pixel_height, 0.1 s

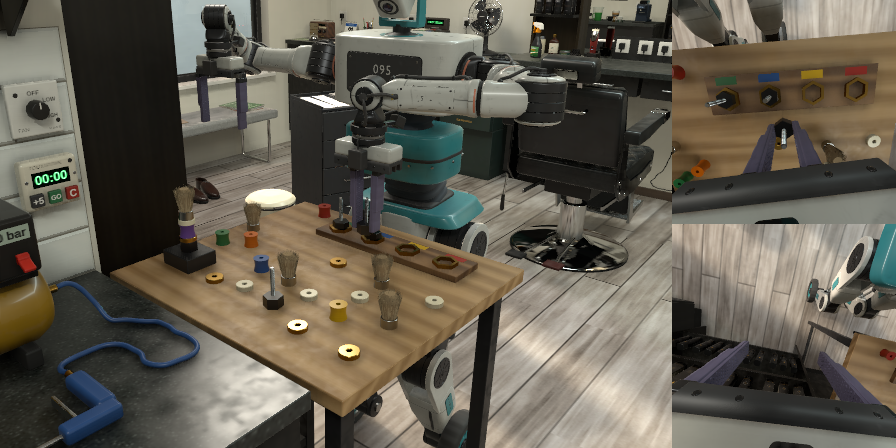R -295 362 1636, 0 100 0, 80 0 -61, 128. L 61 466 1171, -1 100 -1, 80 0 -60, 31. Base. Camera 542, 0 37 93, 100 0 0

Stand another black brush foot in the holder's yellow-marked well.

R222120180500500500500 L386222076501504499469
